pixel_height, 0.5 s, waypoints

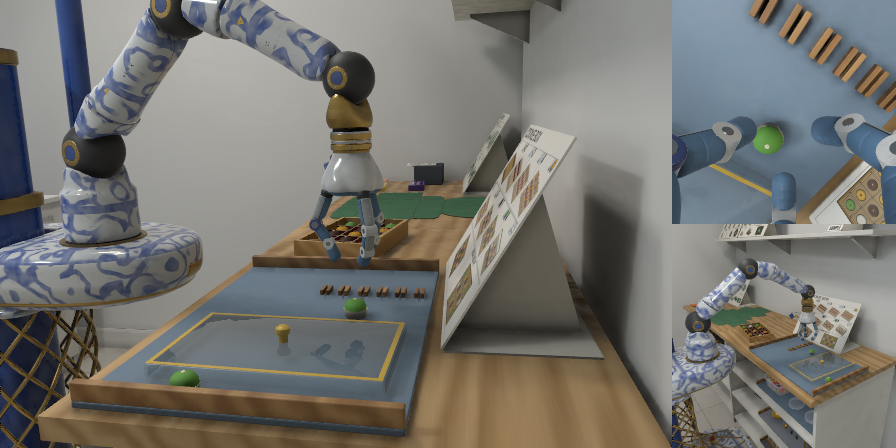R 21 211 862, 1 100 0, 99 -1 -16, 43, tips 0 -29 147, 25 15 146, -26 15 147. Base. Camera 307, -1 19 98, 100 4 0

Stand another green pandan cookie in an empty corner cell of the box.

R352283057499497500501t500500500i500500500m500500500 B500500500
